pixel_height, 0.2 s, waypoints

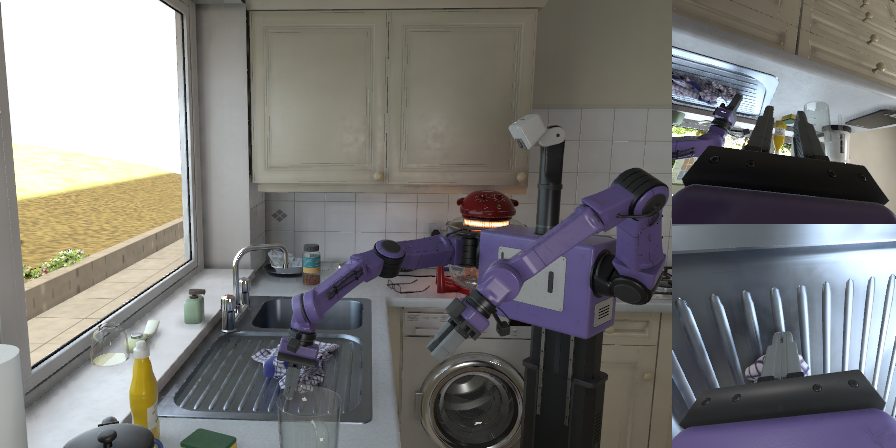R -113 617 1291, -22 96 -15, -97 -22 0, 2. L 219 454 1142, -67 74 -5, 8 0 -100, 30. Camera 634, 0 15 99, 100 0 0

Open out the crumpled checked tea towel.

R288391014500500500499 L436350180
